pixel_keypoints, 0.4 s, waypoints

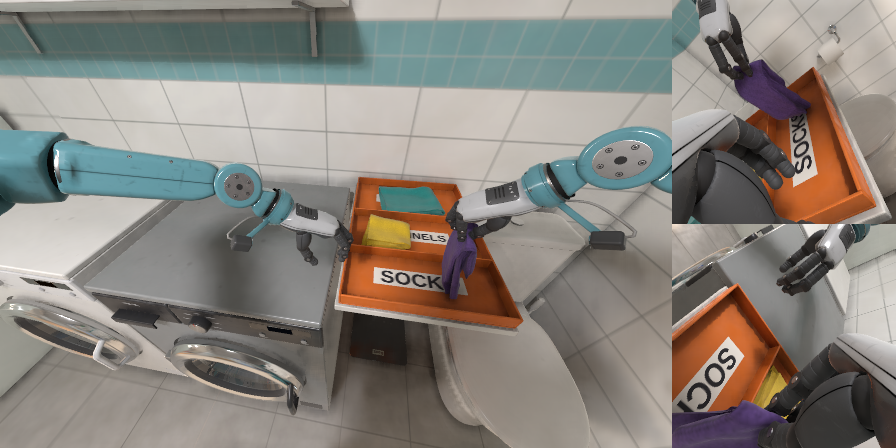R 253 20 441, 13 51 85, -96 -15 24, 0, tips 15 34 125, 22 50 125, 2 50 125. L -17 70 467, 17 74 65, -98 20 3, 42, tips 15 -18 125, 21 -75 125, 4 -75 125. Base. Head 9 40. Camera 471, 0 -76 -65

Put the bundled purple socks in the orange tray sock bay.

R590481612586529584579528582t505537482i496476487m503489494 L477482501477553500504544501t500500500i500499500m500500500 B500500500 E500500
